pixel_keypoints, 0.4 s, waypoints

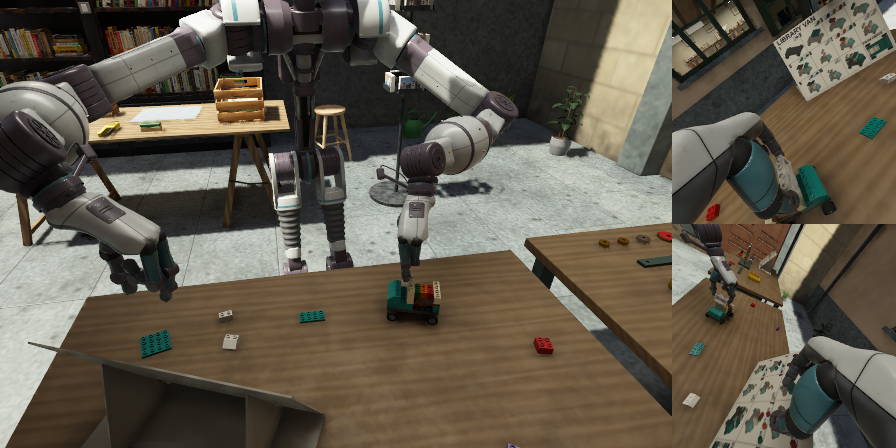R -299 101 624, 0 86 52, 96 13 -23, 26, tips 22 26 153, 22 90 155, 9 54 92. L 169 98 954, 0 86 52, 14 -51 85, 37, tips 21 -20 153, 21 -97 155, 9 -56 79. Base. Camera 723, -1 -86 -52

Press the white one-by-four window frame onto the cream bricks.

R290495499300590499323596500t500500500i500500500m500500499 L573499503568554496569570509t502474495i503526495m500500500 B500500500
